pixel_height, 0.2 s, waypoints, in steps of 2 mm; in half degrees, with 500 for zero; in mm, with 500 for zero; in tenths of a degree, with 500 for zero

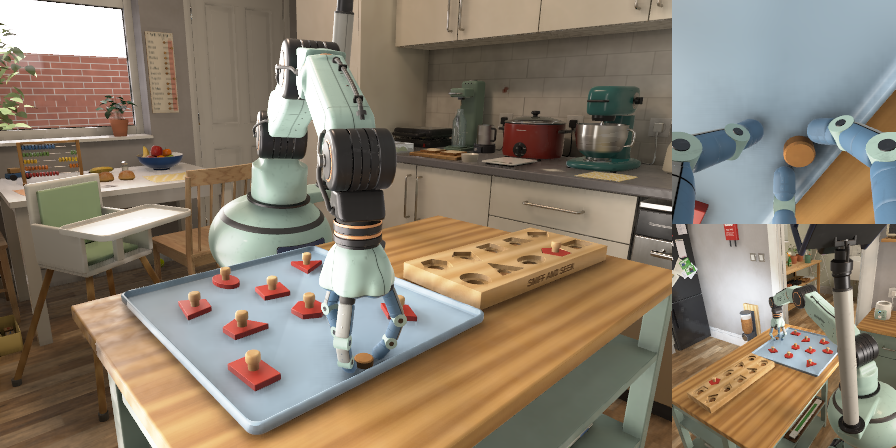R 27 324 561, 0 100 0, 64 0 -77, 39, tips 0 -26 146, 24 15 146, -25 15 146. Base. Camera 1224, 0 26 97, 100 0 0

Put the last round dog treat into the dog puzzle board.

R356350450500500500499t500499500i499499501m501499501
